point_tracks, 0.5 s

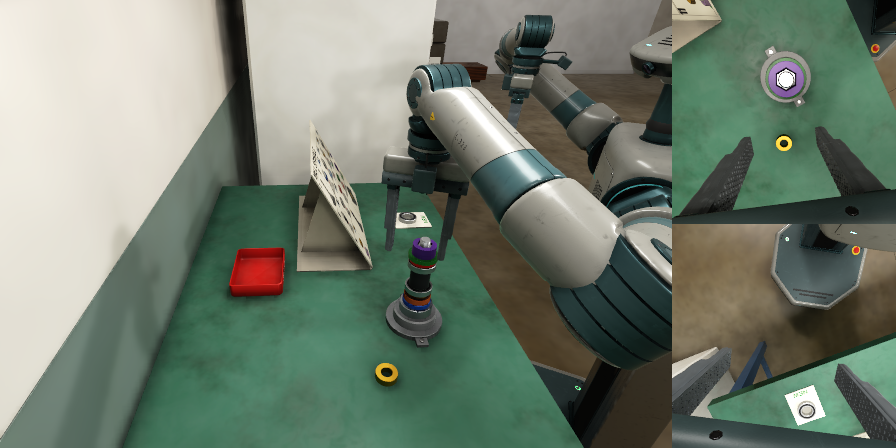R 472 -239 1081, -1 86 51, -43 46 -78, 128. L 137 39 682, -2 86 51, 95 17 -24, 77. Base. Camera 616, 1 -86 -51
0: (519.1, 90.3, 1.019)
1: (510.3, 128.2, 1.138)
2: (505.6, 143.9, 1.023)
10: (423.8, 181.8, 0.621)
11: (443.2, 250.7, 0.670)
12: (386.5, 240.5, 0.693)
base: (0.000, 0.000, 0.000)

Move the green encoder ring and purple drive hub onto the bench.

0: (519.2, 90.3, 1.019)
1: (510.4, 128.1, 1.138)
2: (505.7, 143.9, 1.023)
10: (433.4, 184.2, 0.694)
11: (450.6, 245.9, 0.743)
12: (399.1, 236.9, 0.767)
base: (0.000, 0.000, -0.001)
